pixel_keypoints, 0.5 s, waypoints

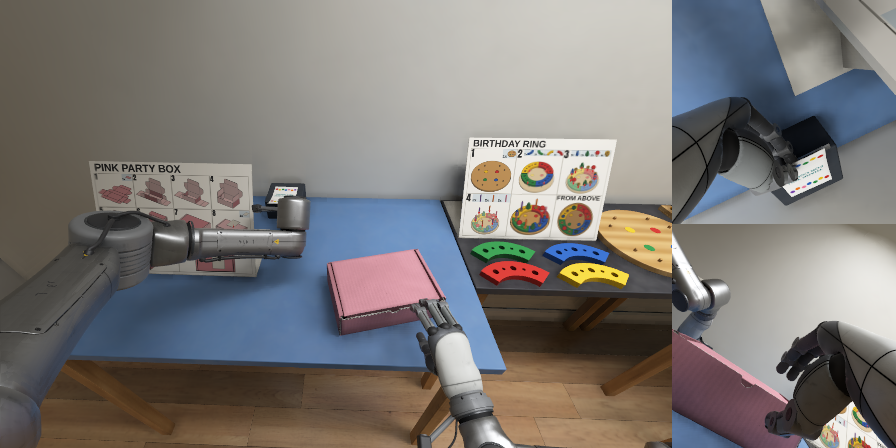R 170 203 580, -14 -15 98, -9 -98 -17, 48, tips 13 19 134, 25 83 136, 7 83 135, -11 84 132. L -158 -63 886, -21 -61 77, 0 -78 -62, 0, tips 17 -43 134, 24 -55 134, 6 -59 135, -11 -66 132. Base. Head 0 41. Camera 1428, 0 -75 -66

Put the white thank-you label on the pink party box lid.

R614703500583671500581625499t500500500i500500500m500501500r500500500 L452502497448463498449471498t500501500i499505498m500500500r500503499 B499500499
